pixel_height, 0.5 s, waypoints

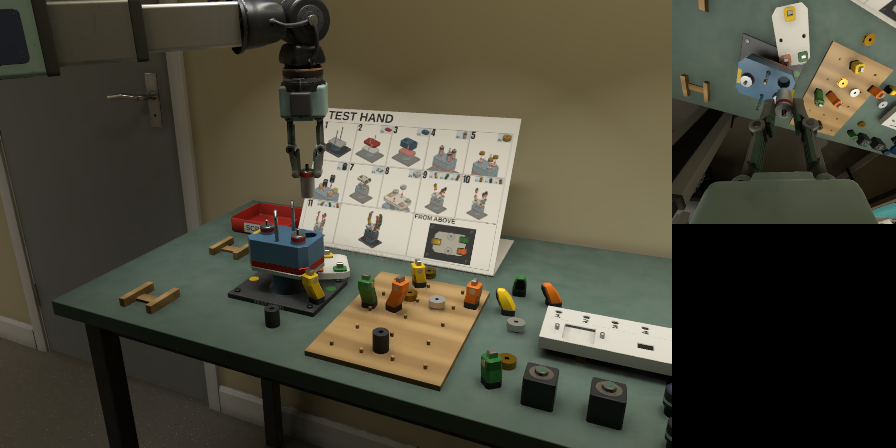R -53 233 906, 0 100 1, 100 0 -7, 23. Base. Camera 456, -1 35 94, 100 2 0

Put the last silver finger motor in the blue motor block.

R307201165499486501477 B500500500
